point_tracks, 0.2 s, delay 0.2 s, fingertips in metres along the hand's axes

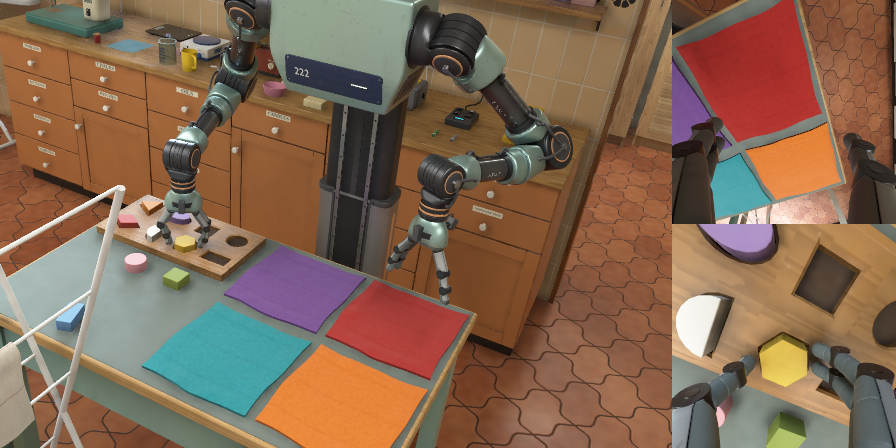R -381 39 1713, -8 85 52, 99 4 9, 61, tips 0 -40 146, 12 38 147, -12 38 147. L 172 116 1410, -13 89 43, 63 41 -66, 126, tips 0 75 145, 12 -74 147, -12 -74 147. Base. Camera 1811, 9 -85 -52
0: (182.6, 197.2, 1.651)
1: (167.9, 238.1, 1.709)
2: (200.6, 239.2, 1.717)
3 thumb: (0.000, -0.040, 0.146)
4 index: (0.012, 0.038, 0.147)
5 middle: (-0.012, 0.038, 0.147)
10: (428.8, 227.4, 1.359)
11: (443.4, 295.8, 1.362)
12: (393.6, 263.0, 1.459)
13 thumb: (0.000, 0.075, 0.145)
14 index: (0.012, -0.074, 0.147)
15 middle: (-0.012, -0.074, 0.147)
base: (0.000, 0.000, 0.000)

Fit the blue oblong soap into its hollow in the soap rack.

0: (182.0, 193.0, 1.643)
1: (169.3, 234.2, 1.702)
2: (198.2, 235.3, 1.708)
3 thumb: (0.000, -0.035, 0.146)
4 index: (0.012, 0.033, 0.147)
5 middle: (-0.012, 0.033, 0.147)
10: (428.8, 227.4, 1.359)
11: (443.3, 295.7, 1.362)
12: (393.6, 262.9, 1.459)
